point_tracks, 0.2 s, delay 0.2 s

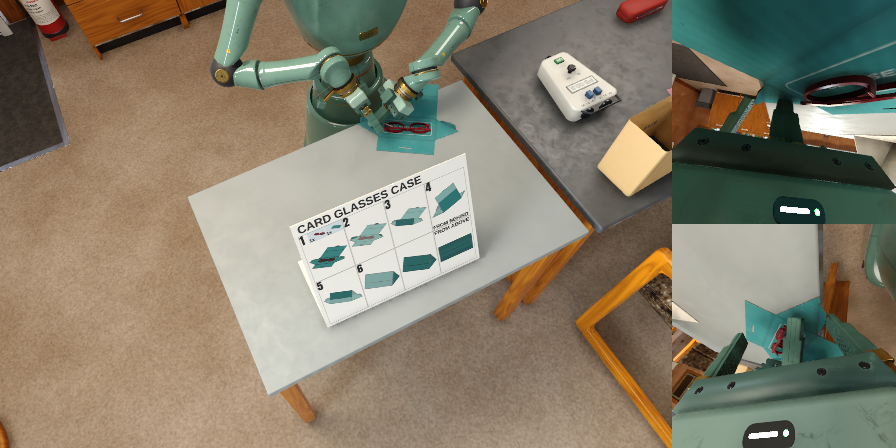R 101 -298 1473, 54 57 61, -32 -54 78, 110. L 109 -296 1499, -64 59 50, 38 80 -46, 0. Base. Camera 1201, -6 -47 -88
0: (348.1, 88.8, 1.399)
1: (378.6, 128.3, 1.422)
2: (361.9, 111.2, 1.524)
10: (400.8, 92.8, 1.439)
11: (373.5, 124.5, 1.494)
12: (370.7, 119.6, 1.503)
base: (0.000, 0.000, 0.000)

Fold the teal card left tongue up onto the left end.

0: (350.3, 91.5, 1.390)
1: (380.3, 131.3, 1.420)
2: (363.1, 111.9, 1.517)
10: (400.6, 94.4, 1.444)
11: (373.9, 126.0, 1.502)
12: (371.1, 121.2, 1.511)
